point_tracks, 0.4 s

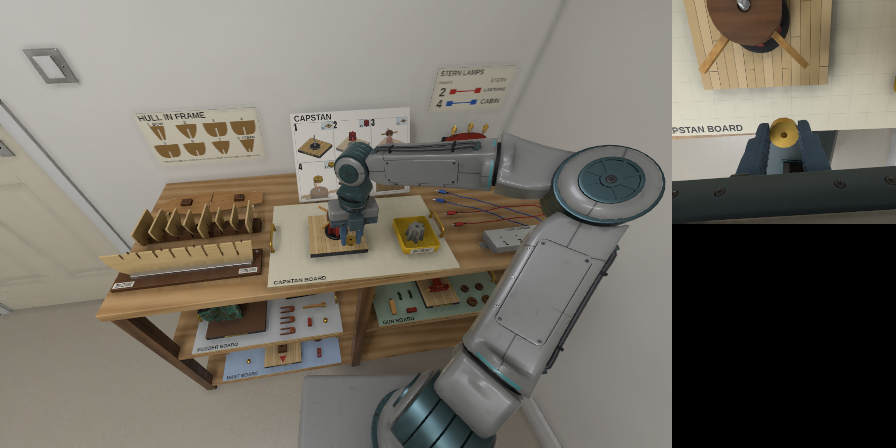R 38 40 667, 0 71 71, 99 -11 12, 28. Camera 614, 0 -71 -71
0: (352.2, 203.1, 0.582)
1: (340.8, 239.4, 0.664)
2: (358.8, 237.3, 0.670)

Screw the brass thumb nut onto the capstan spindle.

0: (340.0, 165.3, 0.602)
1: (331.2, 204.8, 0.685)
2: (347.4, 203.5, 0.689)
